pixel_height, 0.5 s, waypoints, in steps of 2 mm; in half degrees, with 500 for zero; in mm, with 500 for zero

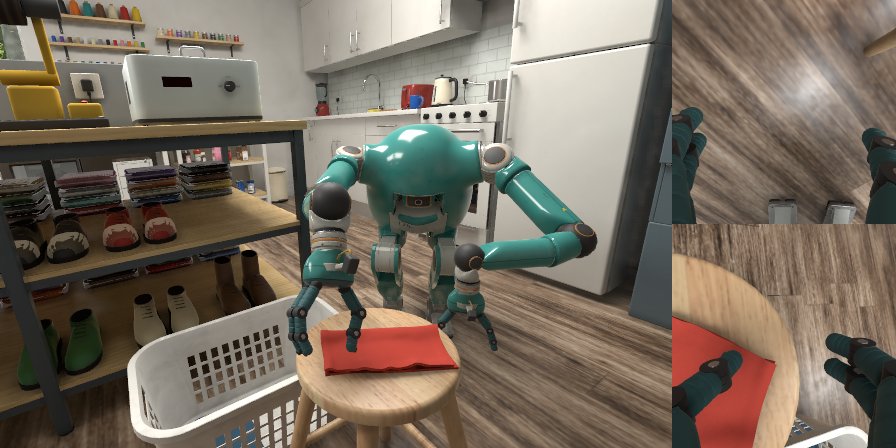R -27 333 466, -5 85 -53, -84 -32 -43, 68, tips 0 -44 146, 12 42 147, -12 42 147. L 313 567 783, 0 100 0, -98 0 21, 126, tips 0 75 145, 12 -74 147, -12 -74 147. Camera 847, -1 28 96, 100 4 0

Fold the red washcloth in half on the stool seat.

R345289297503478498511t500495500i500506500m500506500 L462339140500500500500
